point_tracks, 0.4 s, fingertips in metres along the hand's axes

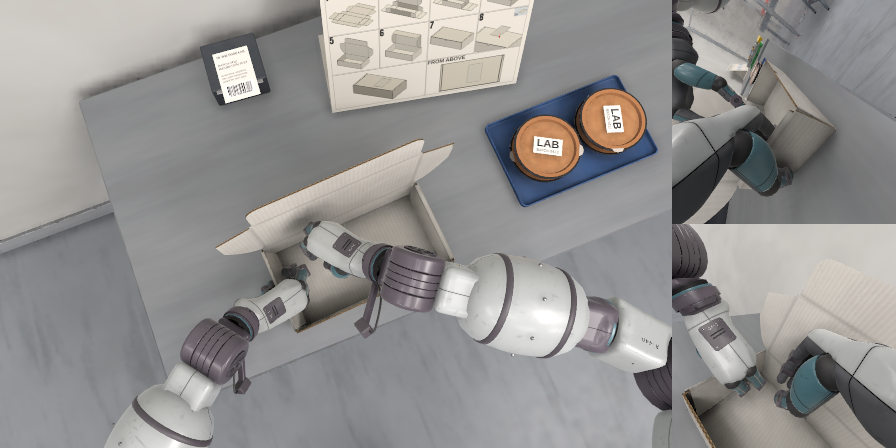R -25 64 964, -18 21 96, -74 -68 2, 13, tips 21 42 153, 30 75 155, 6 75 155. L -112 121 1041, -15 -25 96, -92 40 -4, 16, tips 21 -41 152, 31 -78 154, 6 -77 153. Base. Camera 1079, 0 -18 -98
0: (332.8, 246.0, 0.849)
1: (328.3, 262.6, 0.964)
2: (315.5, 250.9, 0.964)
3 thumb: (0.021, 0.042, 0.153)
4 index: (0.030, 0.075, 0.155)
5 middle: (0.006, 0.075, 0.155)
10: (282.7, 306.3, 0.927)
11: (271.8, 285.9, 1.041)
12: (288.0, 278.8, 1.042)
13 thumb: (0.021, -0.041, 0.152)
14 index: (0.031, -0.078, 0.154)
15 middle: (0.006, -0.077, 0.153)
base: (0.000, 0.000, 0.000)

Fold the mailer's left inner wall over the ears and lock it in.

0: (293.6, 258.8, 0.828)
1: (286.3, 275.5, 0.940)
2: (277.3, 260.5, 0.942)
3 thumb: (0.021, 0.041, 0.153)
5 middle: (0.006, 0.074, 0.154)
10: (286.9, 320.9, 0.936)
11: (274.4, 286.6, 1.040)
12: (283.5, 282.8, 1.040)
13 thumb: (0.025, -0.061, 0.146)
14 index: (0.030, -0.058, 0.148)
15 middle: (0.006, -0.071, 0.151)
